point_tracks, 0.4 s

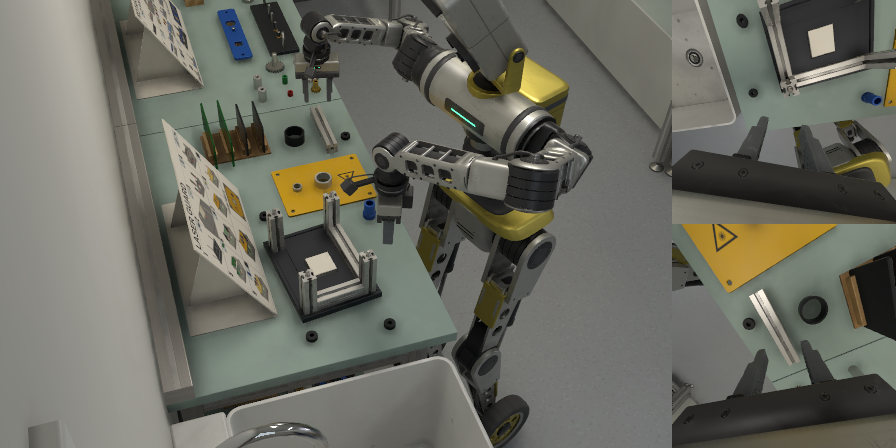R -48 -332 2212, 0 70 71, -100 4 -4, 47. L 108 11 1753, 1 70 72, 8 -71 69, 44. Base. Camera 1475, 0 -70 -72
0: (315.8, 56.5, 2.126)
1: (329.5, 94.9, 2.213)
2: (303.8, 95.8, 2.210)
10: (389.7, 185.8, 1.667)
11: (388.1, 217.3, 1.776)
12: (386.8, 239.5, 1.731)
base: (0.000, 0.000, 0.000)

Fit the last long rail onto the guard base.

0: (319.6, 69.9, 2.179)
1: (332.3, 105.0, 2.271)
2: (308.1, 109.3, 2.258)
10: (389.8, 185.9, 1.668)
11: (388.2, 217.3, 1.776)
12: (386.9, 239.6, 1.731)
